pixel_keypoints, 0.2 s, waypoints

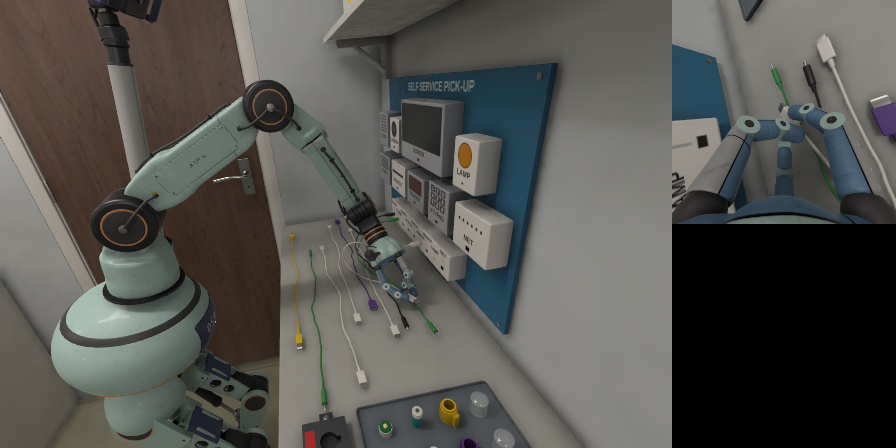R 182 169 761, 46 84 -29, -34 48 81, 17, tips 0 16 122, 9 9 147, -18 11 149. Base. Camera 539, -9 -90 -42

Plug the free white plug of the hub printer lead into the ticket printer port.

R531527504559584523554589505t500500500i488499494m511499496 B500500500
